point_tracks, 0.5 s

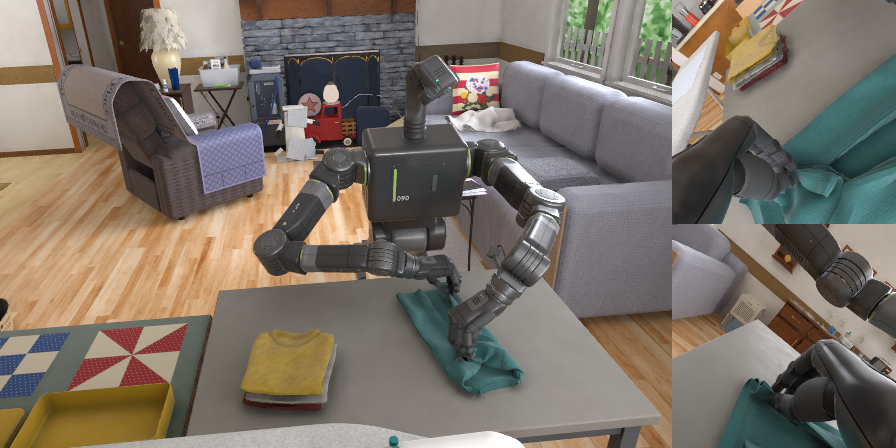R 287 163 1318, 49 74 47, 84 -54 -2, 0, tips 14 40 125, 22 53 126, 3 51 127, -13 47 122, -28 49 109. L 272 257 1090, 4 90 43, 99 -10 12, 0, tips 15 -38 126, 21 -52 126, 5 -51 126, -13 -47 121, -28 -49 109. Base. Camera 1547, -4 -90 -42
0: (428.5, 253.6, 1.262)
1: (444.1, 289.1, 1.318)
2: (450.7, 284.9, 1.318)
3: (0.014, 0.040, 0.125)
4: (0.022, 0.053, 0.126)
5: (0.003, 0.051, 0.127)
6: (-0.013, 0.047, 0.122)
7: (-0.028, 0.049, 0.109)
10: (467.7, 296.9, 1.039)
11: (468.2, 344.1, 1.091)
12: (459.1, 345.3, 1.089)
13: (0.015, -0.038, 0.126)
14: (0.021, -0.052, 0.126)
15: (0.005, -0.051, 0.126)
16: (-0.013, -0.047, 0.121)
17: (-0.028, -0.049, 0.109)
base: (0.000, 0.000, 0.000)

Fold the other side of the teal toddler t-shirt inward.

0: (428.7, 253.8, 1.262)
1: (444.2, 289.3, 1.318)
2: (450.9, 285.1, 1.318)
3: (0.017, 0.063, 0.116)
4: (0.020, 0.039, 0.120)
5: (0.004, 0.042, 0.122)
6: (-0.013, 0.048, 0.122)
7: (-0.027, 0.049, 0.109)
10: (467.9, 297.8, 1.039)
11: (468.4, 345.0, 1.091)
12: (459.3, 346.2, 1.089)
13: (0.018, -0.063, 0.116)
14: (0.020, -0.037, 0.121)
15: (0.005, -0.044, 0.123)
